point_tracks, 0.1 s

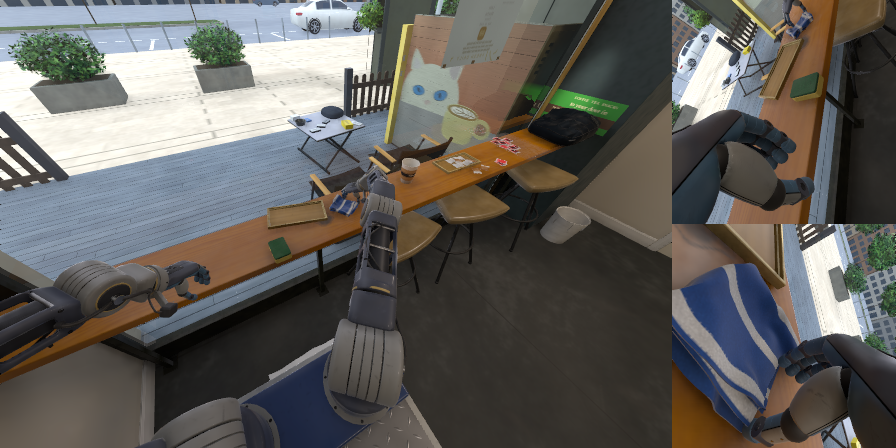R 75 -119 1092, 6 53 85, -88 -36 29, 60, tips 13 3 104, 17 76 106, 3 76 106, -10 76 102. L -344 162 563, 0 70 72, -23 70 -68, 28, tips 12 -19 104, 18 -60 105, 3 -59 105, -10 -60 102. Head -28 46. Camera 713, 0 -70 -72
0: (350.1, 181.7, 0.990)
1: (357.8, 201.3, 1.080)
2: (343.0, 195.8, 1.103)
3: (0.013, 0.003, 0.104)
4: (0.017, 0.076, 0.106)
5: (0.003, 0.076, 0.106)
6: (-0.010, 0.076, 0.102)
10: (173.3, 259.7, 0.477)
11: (191.7, 296.2, 0.546)
12: (204.0, 279.2, 0.579)
13: (0.012, -0.019, 0.104)
14: (0.018, -0.060, 0.105)
15: (0.003, -0.059, 0.105)
16: (-0.010, -0.060, 0.102)
head: (-0.497, 0.797)

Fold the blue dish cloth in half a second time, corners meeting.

0: (350.7, 182.0, 0.990)
1: (357.1, 201.1, 1.082)
2: (344.7, 196.6, 1.102)
3: (0.013, 0.009, 0.104)
4: (0.017, 0.066, 0.106)
5: (0.003, 0.071, 0.106)
6: (-0.010, 0.070, 0.102)
10: (173.3, 259.6, 0.477)
11: (191.7, 296.2, 0.546)
12: (204.0, 279.1, 0.579)
15: (0.003, -0.060, 0.106)
